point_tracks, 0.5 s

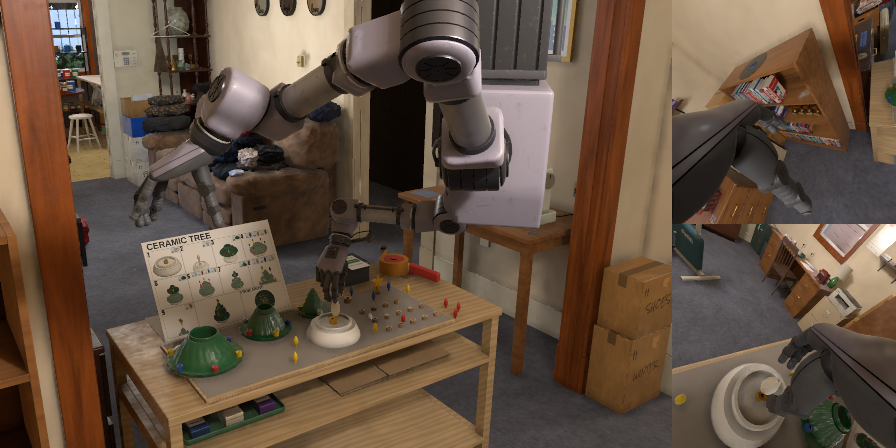R 2 200 1906, 0 95 31, -37 29 -88, 49, tips 15 15 124, 23 79 125, 5 79 125, -11 40 66, -27 38 60. L -244 -9 1065, 0 95 31, 98 7 -20, 96, tips 15 12 123, 26 -105 124, 5 -106 125, -16 -106 122, -40 -102 103. Base. Camera 1788, 0 -95 -31
0: (335.8, 253.6, 1.869)
1: (340.0, 288.4, 1.936)
2: (331.1, 297.4, 1.875)
3: (0.015, 0.015, 0.124)
4: (0.023, 0.079, 0.125)
5: (0.005, 0.079, 0.125)
6: (-0.011, 0.040, 0.066)
7: (-0.027, 0.038, 0.060)
10: (176.8, 143.1, 1.028)
11: (216.5, 219.5, 1.053)
12: (149.0, 214.9, 1.077)
13: (0.015, 0.012, 0.123)
14: (0.026, -0.105, 0.124)
15: (0.005, -0.106, 0.125)
16: (-0.016, -0.106, 0.122)
17: (-0.040, -0.102, 0.103)
base: (0.000, 0.000, 0.000)

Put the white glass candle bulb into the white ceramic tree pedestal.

0: (335.5, 263.2, 1.878)
1: (339.8, 297.5, 1.946)
2: (330.8, 306.8, 1.885)
4: (0.023, 0.078, 0.125)
6: (-0.011, 0.040, 0.067)
